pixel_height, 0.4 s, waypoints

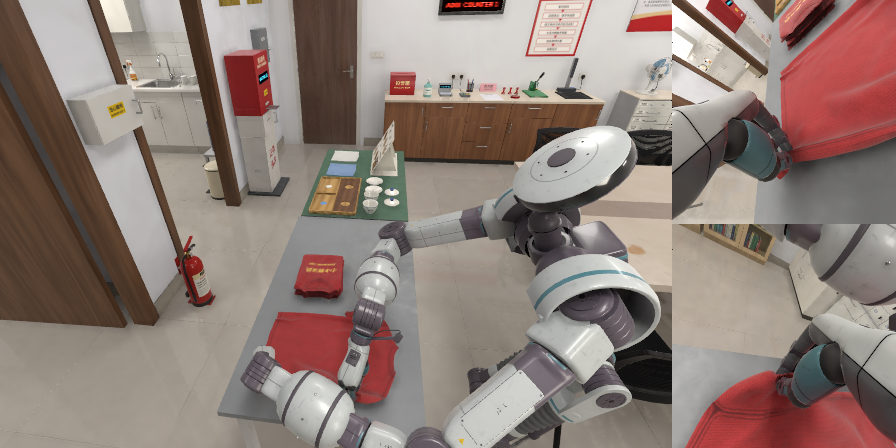R 29 1006 596, 0 100 1, -56 0 -83, 0, tips 20 51 151, 27 69 154, 6 68 153. L -263 1028 663, -24 97 3, 14 7 -99, 0, tips 22 -53 151, 29 -70 154, 6 -66 153. Base. Camera 1075, -1 55 83, 100 2 0

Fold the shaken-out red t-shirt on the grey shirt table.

R356374102498514502500t505527488i501480492m500492496 L263366069496499499500t501490496i500509497m500501500 B500500500
